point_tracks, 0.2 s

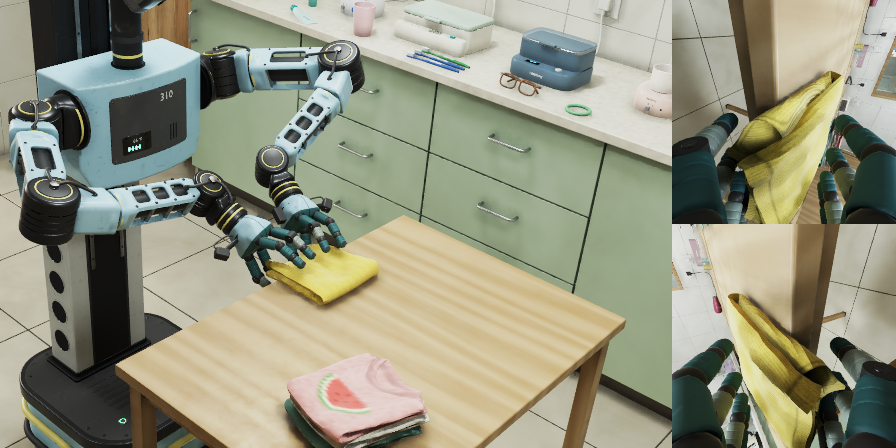R -83 90 1792, 74 66 -8, -43 57 70, 88, tips 18 -54 133, 19 50 134, -19 50 134, -19 -50 134. L -30 65 1845, 45 81 -38, 43 -57 -70, 89, tips 19 55 133, 19 -50 135, -19 -51 135, -19 51 134. Base. Camera 1766, 7 -87 -49
0: (242.5, 228.5, 1.802)
1: (302.1, 255.6, 1.754)
2: (278.6, 286.6, 1.830)
3: (0.018, -0.054, 0.133)
4: (0.019, 0.050, 0.134)
5: (-0.019, 0.050, 0.134)
6: (-0.019, -0.050, 0.134)
10: (292.4, 206.5, 1.891)
11: (331.5, 241.1, 1.807)
12: (307.8, 272.0, 1.884)
13: (0.019, 0.055, 0.133)
14: (0.019, -0.050, 0.135)
15: (-0.019, -0.051, 0.135)
16: (-0.019, 0.051, 0.134)
base: (0.000, 0.000, 0.000)

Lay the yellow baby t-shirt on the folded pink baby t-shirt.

0: (242.3, 226.8, 1.800)
1: (302.5, 252.7, 1.750)
2: (278.4, 285.5, 1.830)
3: (0.018, -0.054, 0.132)
4: (0.019, 0.051, 0.132)
5: (-0.019, 0.051, 0.132)
6: (-0.019, -0.052, 0.132)
10: (291.6, 204.3, 1.890)
11: (331.6, 237.3, 1.803)
12: (305.9, 271.1, 1.885)
13: (0.019, 0.056, 0.131)
14: (0.019, -0.057, 0.132)
15: (-0.019, -0.057, 0.132)
16: (-0.019, 0.056, 0.131)
